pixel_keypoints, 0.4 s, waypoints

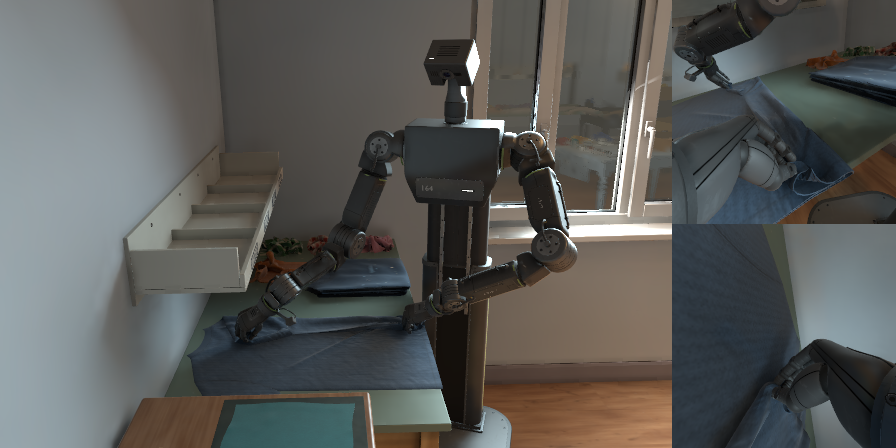R -252 329 1710, -18 70 69, -89 18 -41, 2, tips 12 32 104, 16 47 106, 3 47 105, -11 48 104, -25 50 93. L 233 298 1784, 1 67 74, 99 7 -8, 0, tips 13 -31 103, 19 -43 105, 3 -44 105, -11 -48 103, -25 -49 93. Base. Camera 867, -2 -95 -31

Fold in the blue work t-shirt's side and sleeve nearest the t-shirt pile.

R416631498422665502403673493t500483501i501518500m501518500r501516498l502516498 L579612498585647497566645499t500517501i499479500m501480500r501484499l502484499 B500500500
